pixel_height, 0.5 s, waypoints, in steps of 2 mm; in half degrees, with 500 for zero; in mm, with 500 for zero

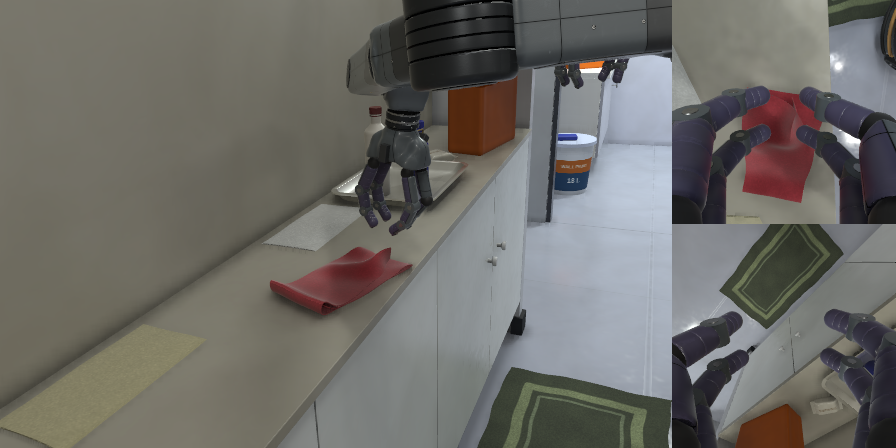R 547 196 1310, 0 100 0, -95 0 -31, 79, tips 22 -49 176, 22 49 176, -22 49 176, -22 -49 176. L 77 394 1030, -14 99 5, 77 14 -63, 28, tips 22 24 176, 22 -23 176, -22 -23 176, -22 23 176. Camera 1320, -2 36 93, 100 7 0

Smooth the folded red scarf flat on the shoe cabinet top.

R590076562500500500501t500500500i500501500m500501500r500499500 L392220462494521486501t500500499i500500500m500500500r500500500
